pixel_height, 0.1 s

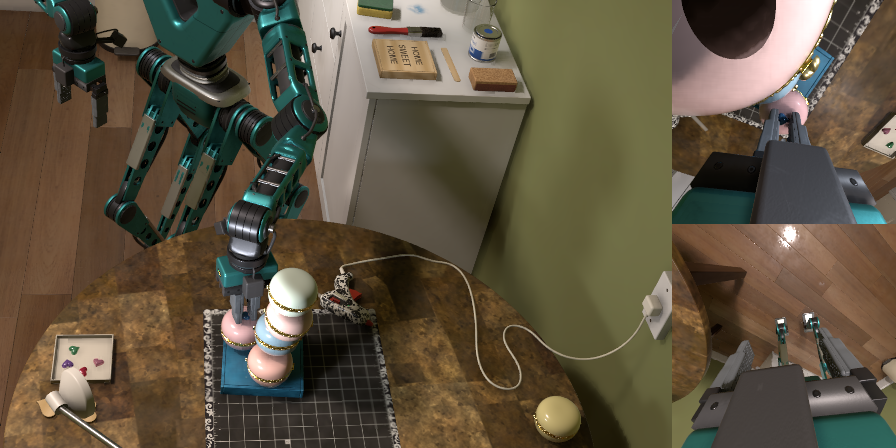R -355 1180 1513, 0 100 0, -78 0 62, 94. L 1 1272 1096, 3 100 -7, -93 0 -37, 17. Camera 1368, 9 68 72, 99 -13 0

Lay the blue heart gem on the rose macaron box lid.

R081107188 L244311097500500500514
